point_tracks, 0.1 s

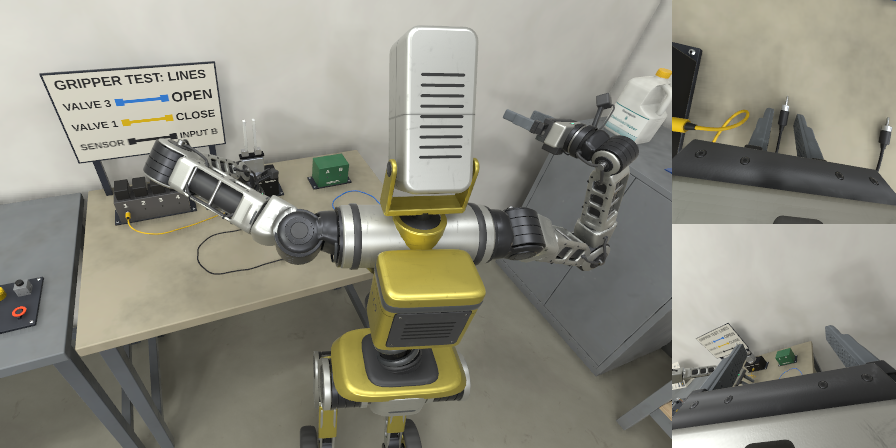R 431 -248 913, -56 -54 63, 80 -14 59, 110. L -197 -17 1233, 36 57 74, 35 65 -67, 30. Base. Camera 860, 7 -73 -68
0: (571.7, 136.2, 0.838)
1: (507.6, 114.5, 0.875)
2: (537.2, 115.4, 0.951)
10: (251.5, 193.4, 1.144)
11: (273.5, 222.7, 1.216)
12: (269.5, 212.3, 1.249)
base: (0.000, 0.000, 0.000)

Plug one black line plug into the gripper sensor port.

0: (571.6, 136.3, 0.838)
1: (507.5, 114.7, 0.875)
2: (537.1, 115.5, 0.951)
10: (252.3, 194.5, 1.147)
11: (274.2, 223.5, 1.220)
12: (270.2, 213.2, 1.253)
